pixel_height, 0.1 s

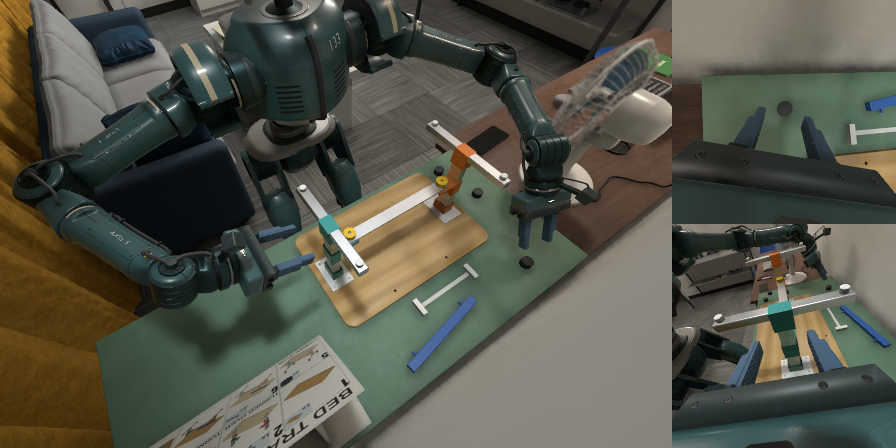R -90 485 276, 78 37 49, 53 0 -85, 62. L 436 621 354, 15 86 -49, -96 0 -29, 51. Base. Camera 697, -3 83 55, 100 4 0

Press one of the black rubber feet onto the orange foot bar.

R297244211 L535239076500500500500 B500500500
